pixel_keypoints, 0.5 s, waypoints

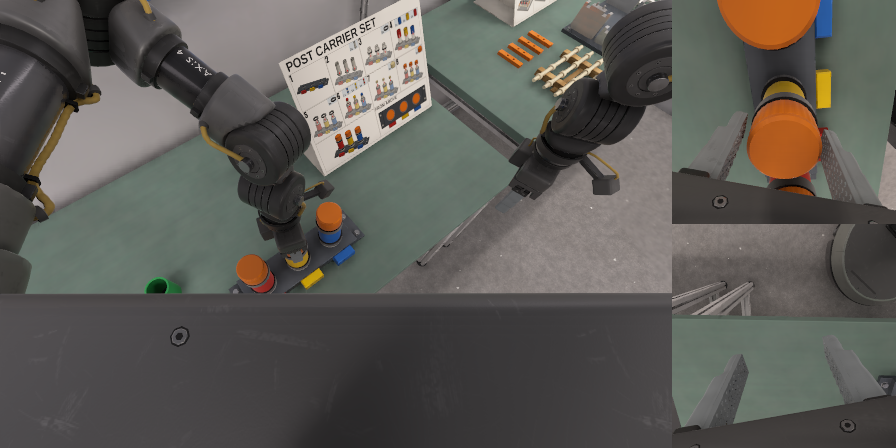R 339 -61 591, 0 41 91, -62 72 -32, 67. L -90 36 626, 0 42 91, 34 86 -39, 63. Base. Camera 724, 0 -41 -91

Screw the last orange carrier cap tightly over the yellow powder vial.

R713393500683429500664474499 L446486499465542509446508490 B500500500
